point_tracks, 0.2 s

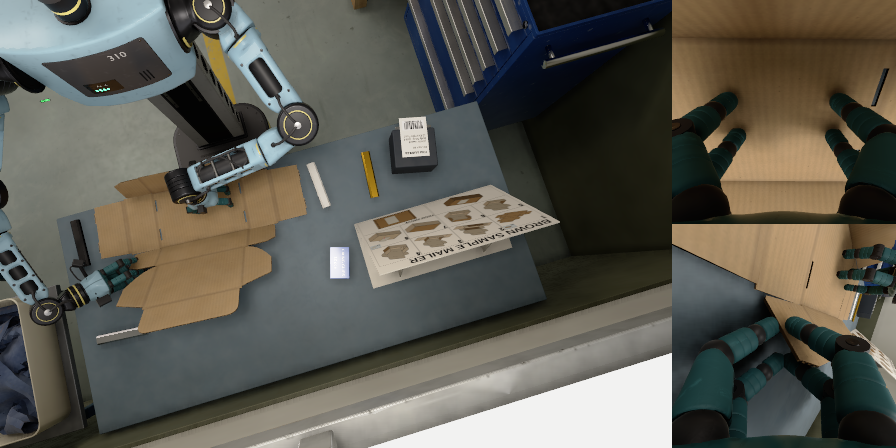R -560 122 1074, 67 -41 62, 45 -43 -78, 3, tips 18 -10 131, 19 9 131, -19 5 130, -19 -6 130. L -357 -64 1110, -1 11 99, 98 -21 3, 76, tips 18 46 131, 19 -46 131, -19 -44 131, -19 48 131. Base. Camera 1110, 0 -13 -99
0: (89.3, 288.6, 1.000)
1: (134.9, 268.0, 1.083)
2: (135.3, 265.2, 1.065)
3: (0.018, -0.010, 0.131)
4: (0.019, 0.009, 0.131)
5: (-0.019, 0.005, 0.130)
6: (-0.019, -0.006, 0.130)
10: (197.0, 193.2, 0.990)
11: (227.9, 197.4, 1.111)
12: (195.2, 204.4, 1.108)
13: (0.018, 0.046, 0.131)
14: (0.019, -0.046, 0.131)
15: (-0.019, -0.044, 0.131)
16: (-0.019, 0.048, 0.131)
base: (0.000, 0.000, 0.000)

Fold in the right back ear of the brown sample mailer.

0: (90.9, 288.2, 1.001)
1: (136.3, 267.6, 1.083)
2: (136.7, 265.2, 1.068)
3: (0.019, 0.002, 0.125)
4: (0.019, -0.007, 0.124)
5: (-0.019, -0.006, 0.124)
6: (-0.019, 0.007, 0.123)
10: (197.3, 194.3, 0.992)
11: (228.3, 197.7, 1.113)
12: (195.8, 204.7, 1.111)
15: (-0.019, -0.051, 0.132)
16: (-0.019, 0.050, 0.131)
